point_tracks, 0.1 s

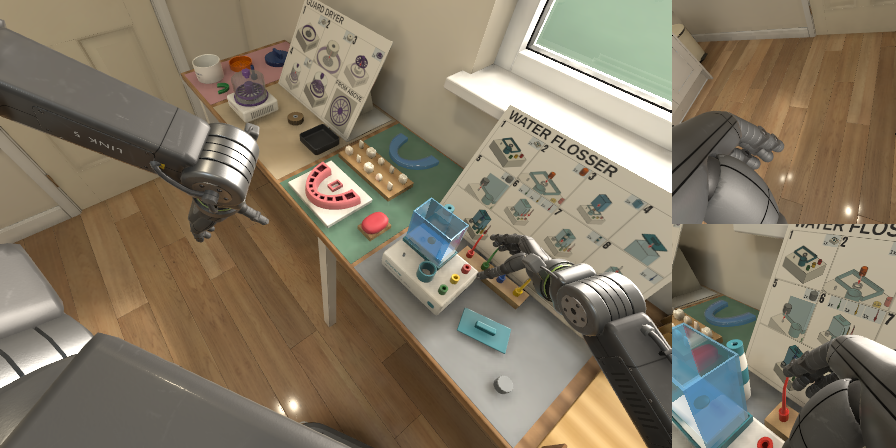R 287 62 619, -54 20 82, 52 -68 51, 78, tips 13 -5 105, 18 88 105, 4 84 106, -10 84 102, -23 84 88. L -166 -5 548, 28 38 88, 96 -3 -29, 81, tips 13 10 103, 18 -89 104, 3 -89 105, -11 -90 102, -24 -88 86. Base. Camera 684, 0 -60 -80
0: (559.1, 247.5, 0.520)
1: (481.0, 276.5, 0.594)
2: (496.1, 237.8, 0.644)
3: (0.013, -0.005, 0.105)
4: (0.018, 0.088, 0.105)
5: (0.004, 0.084, 0.106)
6: (-0.010, 0.084, 0.102)
7: (-0.023, 0.084, 0.088)
10: (185.5, 185.1, 0.442)
11: (261.9, 219.2, 0.533)
12: (209.1, 221.3, 0.563)
13: (0.013, 0.010, 0.103)
14: (0.018, -0.089, 0.104)
15: (0.003, -0.089, 0.105)
16: (-0.011, -0.090, 0.102)
17: (-0.024, -0.088, 0.086)
base: (0.000, 0.000, 0.000)

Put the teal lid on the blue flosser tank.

0: (575.1, 288.3, 0.528)
1: (496.4, 313.3, 0.599)
2: (508.0, 271.9, 0.649)
4: (0.018, 0.086, 0.106)
7: (-0.023, 0.084, 0.087)
10: (185.5, 185.2, 0.442)
11: (261.9, 219.3, 0.533)
12: (209.0, 221.3, 0.563)
